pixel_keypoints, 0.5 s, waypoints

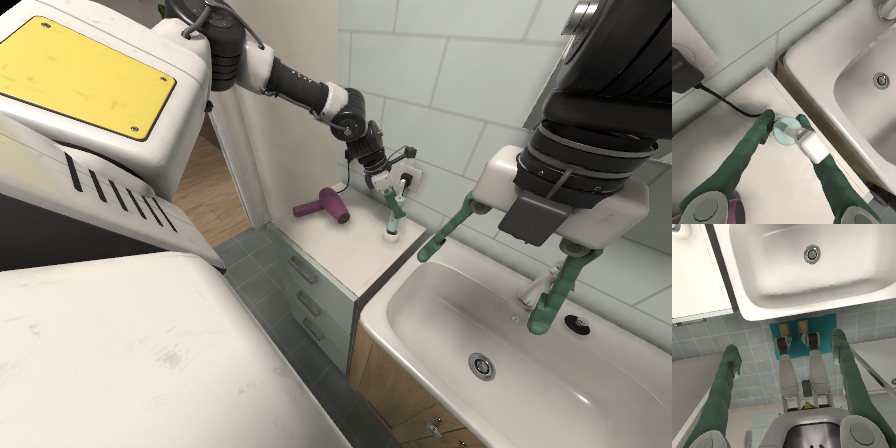R 181 74 289, 0 72 69, 71 49 -51, 124. L 194 -46 699, 50 65 57, -5 68 -73, 27. Camera 577, 0 -72 -69

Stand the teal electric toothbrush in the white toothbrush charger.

R695477501 L546438508561484522561478493
